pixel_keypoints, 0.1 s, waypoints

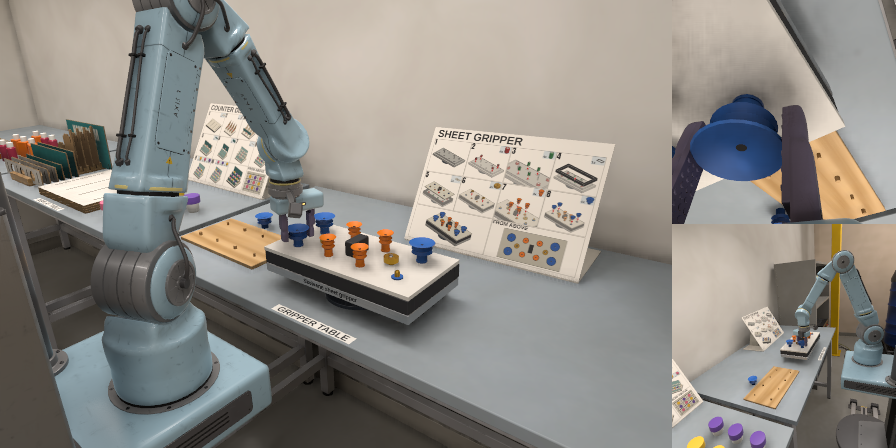R -101 23 1047, 1 93 36, -87 18 -46, 47. Base. Camera 1370, -4 -93 -37

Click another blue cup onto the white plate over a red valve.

R448430499467507501433519496 B500500500
